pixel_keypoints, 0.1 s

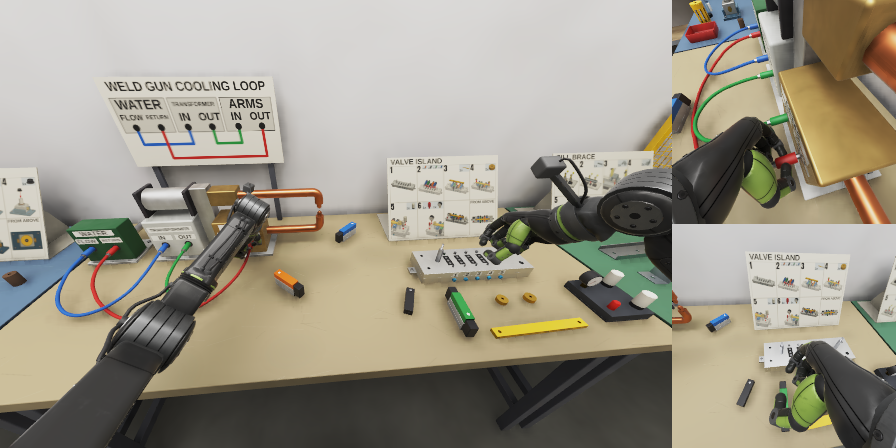R 299 57 460, -50 68 53, 36 -39 85, 19, tips 17 23 106, 17 71 108, 6 44 74, -10 40 66, -22 39 59. L -274 75 722, 15 46 87, 96 -29 -1, 4, tips 17 -32 108, 18 -55 110, 6 -45 63, -10 -43 56, -22 -42 51. Base. Head -4 34. Camera 519, 0 -83 -56

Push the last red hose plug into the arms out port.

R700478499646548493642532504t500500500i499500500m500500500l501500500 L396505509417528509413530509t503484489i506524480m500500499r500500500l501501501 B500500500 E500500
